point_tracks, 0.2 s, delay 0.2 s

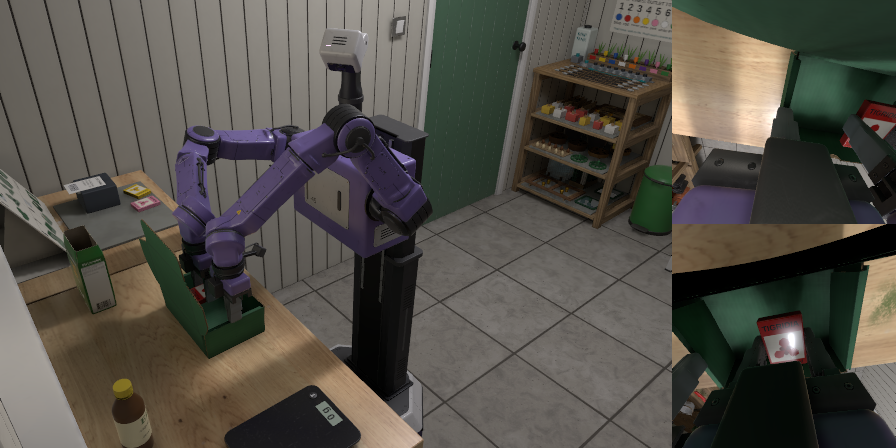R -317 159 1315, -1 84 54, -62 -42 66, 54. L -230 206 1228, -1 86 52, -63 -41 66, 0. Base. Camera 904, 1 -85 -52
0: (198.1, 247.8, 1.251)
1: (211.6, 296.2, 1.291)
2: (197.6, 280.8, 1.340)
10: (228.4, 271.2, 1.165)
11: (231.2, 311.8, 1.234)
12: (235.7, 316.4, 1.221)
base: (0.000, 0.000, 0.000)

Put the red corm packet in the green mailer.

0: (199.5, 270.6, 1.283)
1: (211.9, 316.6, 1.324)
2: (199.5, 302.5, 1.369)
10: (227.9, 275.7, 1.170)
11: (231.1, 315.7, 1.239)
12: (235.5, 320.4, 1.226)
